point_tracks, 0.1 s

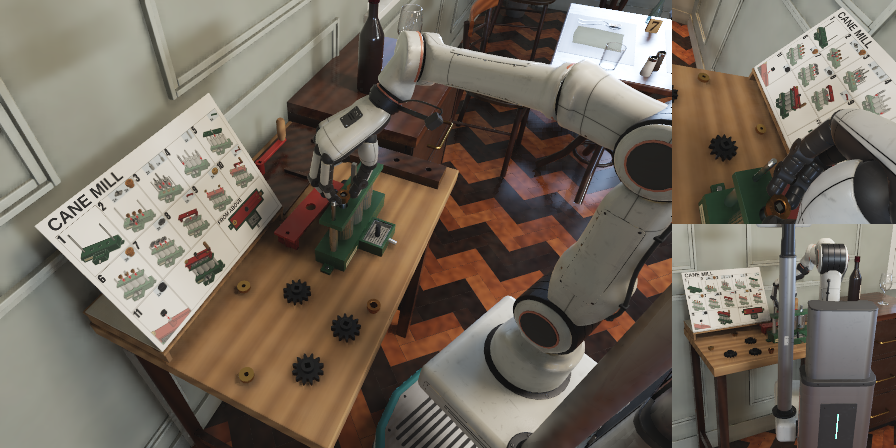R 17 -65 919, -2 70 72, -95 22 -24, 18, tips 22 47 176, 33 87 177, 8 86 177, -14 61 79, -31 59 73. Camera 792, 0 -69 -73
0: (345.4, 143.3, 0.833)
1: (352.2, 189.6, 0.923)
2: (334.8, 193.4, 0.915)
3: (0.022, 0.047, 0.176)
4: (0.033, 0.087, 0.177)
5: (0.008, 0.086, 0.177)
6: (-0.014, 0.061, 0.079)
7: (-0.031, 0.059, 0.073)

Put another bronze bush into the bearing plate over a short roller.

0: (344.6, 148.8, 0.843)
1: (348.2, 194.8, 0.932)
2: (337.8, 197.2, 0.927)
3: (0.023, 0.063, 0.171)
4: (0.032, 0.078, 0.174)
5: (0.009, 0.078, 0.174)
6: (-0.015, 0.061, 0.079)
7: (-0.030, 0.059, 0.073)
